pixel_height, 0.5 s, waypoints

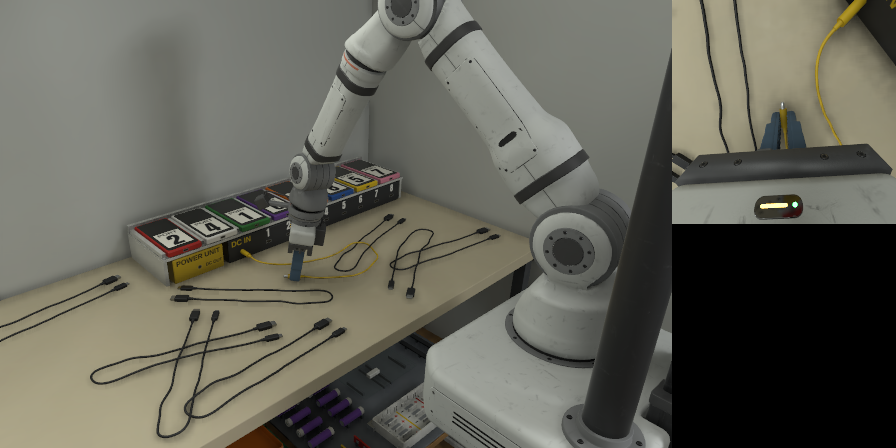R -82 585 1003, -17 99 0, -1 0 100, 9. Base. Camera 600, 0 43 90, 100 0 0

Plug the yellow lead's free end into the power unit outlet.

R277260048500527500491 B500500500
